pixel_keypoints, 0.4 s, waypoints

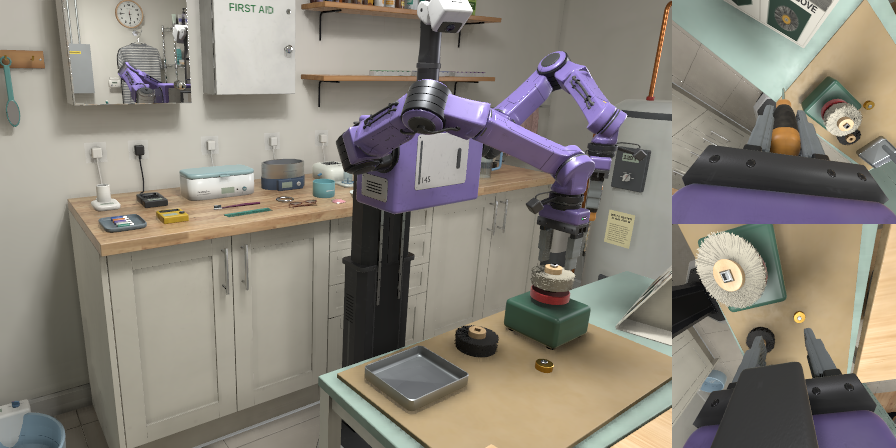R 494 79 1204, -2 96 28, 56 25 -79, 56. L 675 -58 1414, -3 96 29, -43 25 -87, 30. Base. Camera 657, 2 -96 -29

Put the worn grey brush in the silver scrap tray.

R724468581703532579733547578 L762398500754468503754463497 B500500500
